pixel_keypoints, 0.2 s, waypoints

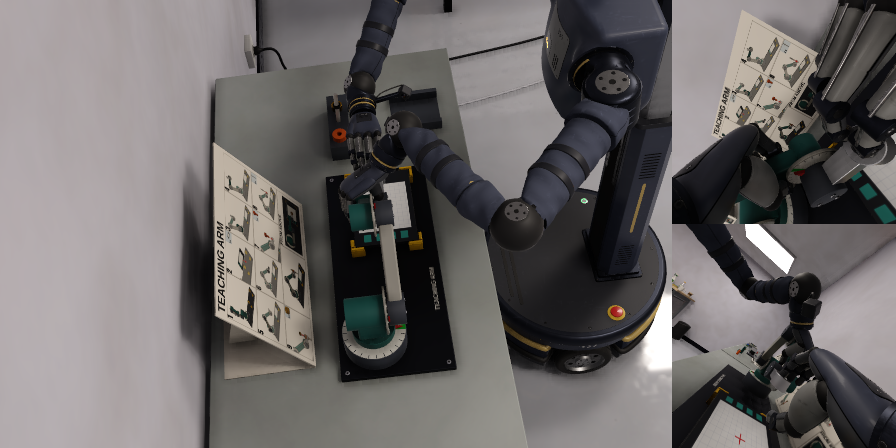R 88 -116 1896, 12 99 6, -4 7 -100, 51, tips 15 13 124, 21 78 125, 4 81 126, -12 81 122, -28 82 109. L 55 -10 1807, 13 87 47, 99 -12 -5, 4, tips 13 -27 122, 22 -50 126, 5 -42 121, -12 -47 122, -27 -57 109. Base. Camera 1625, -12 -57 -81

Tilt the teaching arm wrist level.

R534339502540420500540421507t501499500i501497500m500486497r500500500l500499500 L517411497529488498520490498t500475491i496521489m500500500l500500500 B500500500
